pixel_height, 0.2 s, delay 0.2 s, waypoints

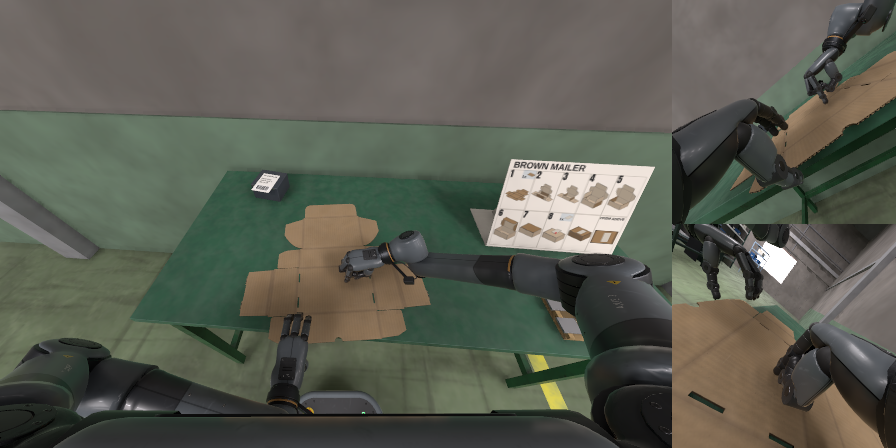R 37 644 339, -40 91 -3, -91 -41 -6, 0, tips 23 44 81, 24 48 124, 6 44 75, -13 40 67. L -84 634 165, 2 78 62, -2 62 -78, 68, tips 17 -6 124, 27 -89 125, 6 -91 124, -17 -91 121. Base. Head 0 49. Camera 665, 0 75 66, 100 0 0

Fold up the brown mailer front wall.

R347276021500500501500t500500501i500500500m500500500r500500500 L303336019499500500502t500502500i500499500m500500500r501500500 B500500500 E499500
